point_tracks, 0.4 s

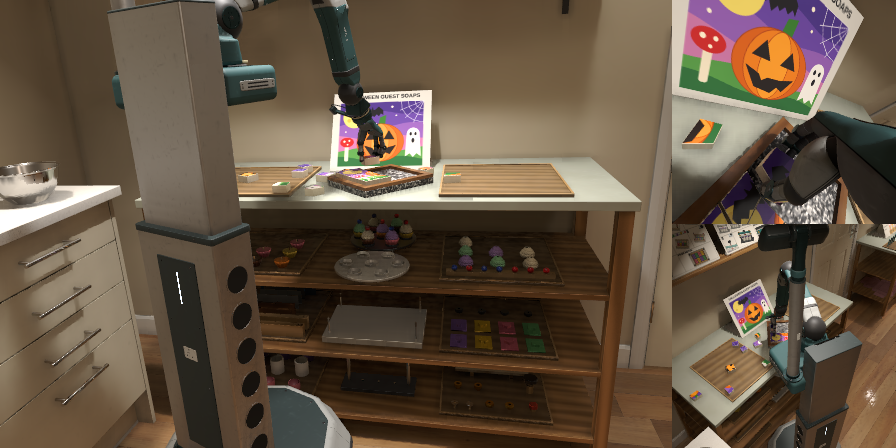R 108 -219 1701, -7 95 31, 77 -15 62, 41, tips 15 17 125, 21 72 125, 4 73 125. Base. Camera 402, -6 -95 -31
0: (371.3, 119.1, 1.664)
1: (361.2, 156.8, 1.682)
2: (374.8, 155.6, 1.720)
3: (0.015, 0.017, 0.125)
4: (0.021, 0.072, 0.125)
5: (0.004, 0.073, 0.125)
base: (0.000, 0.000, 0.000)

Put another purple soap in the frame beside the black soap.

0: (371.0, 122.8, 1.669)
1: (362.6, 160.2, 1.691)
2: (372.9, 159.2, 1.720)
3: (0.015, 0.024, 0.123)
4: (0.021, 0.069, 0.124)
5: (0.004, 0.069, 0.124)
